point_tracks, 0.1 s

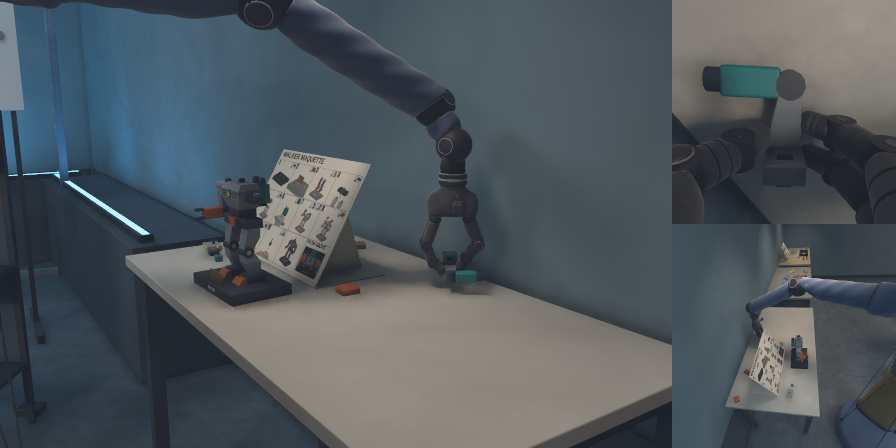R 254 90 1407, 1 98 21, -100 -1 10, 21, tips 0 -21 176, 15 21 178, -15 24 177. Base. Camera 437, 0 -98 -21
0: (451.1, 210.2, 1.382)
1: (459.0, 263.6, 1.405)
2: (440.3, 263.3, 1.409)
3: (0.000, -0.021, 0.176)
4: (0.015, 0.021, 0.178)
5: (-0.015, 0.024, 0.177)
base: (0.000, 0.000, 0.000)

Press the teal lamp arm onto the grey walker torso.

0: (451.0, 210.2, 1.382)
1: (455.5, 263.6, 1.406)
2: (443.6, 263.4, 1.408)
3: (0.000, 0.003, 0.165)
4: (0.015, 0.002, 0.170)
5: (-0.015, 0.005, 0.170)
